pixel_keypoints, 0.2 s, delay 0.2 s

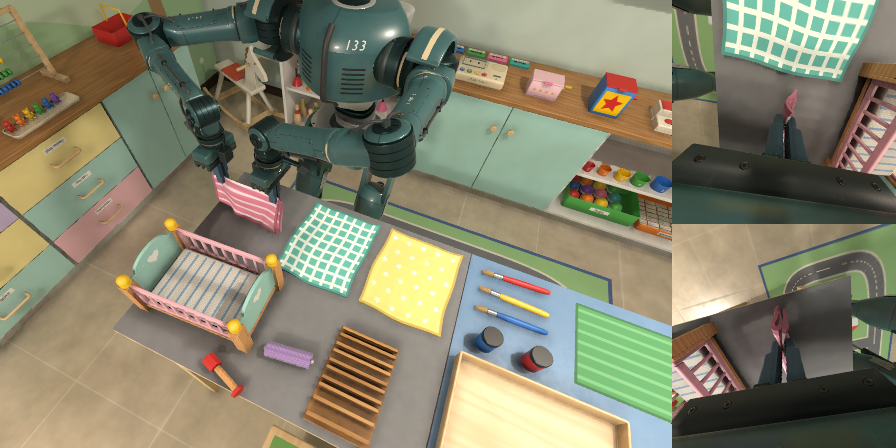R -315 -132 954, -5 61 79, 43 -70 57, 7. L -165 -72 920, -6 60 80, -43 70 -57, 5. Base. Camera 846, 4 -59 -81

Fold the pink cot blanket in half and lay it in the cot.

R371358449378419452383413449 L431389447433449450435443447 B500500500
